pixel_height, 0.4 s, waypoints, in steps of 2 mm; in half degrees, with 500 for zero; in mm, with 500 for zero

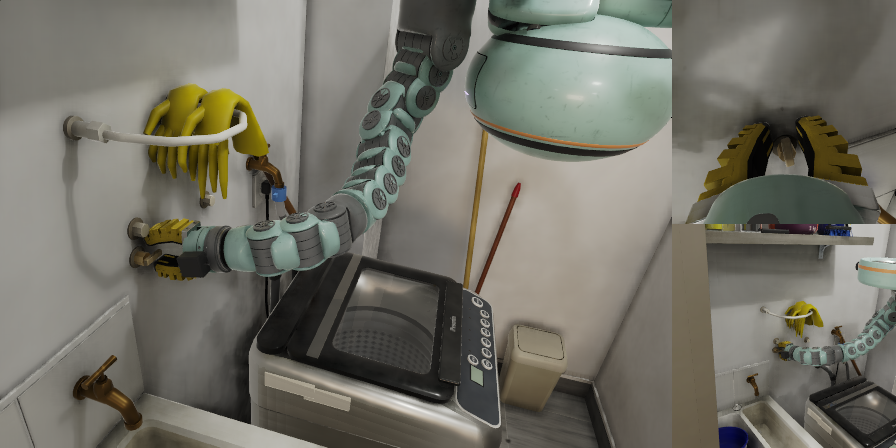R -243 370 594, -94 24 25, 23 97 -6, 27. Camera 1473, 4 46 89, 100 -8 0

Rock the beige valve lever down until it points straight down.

R160249552500501500479
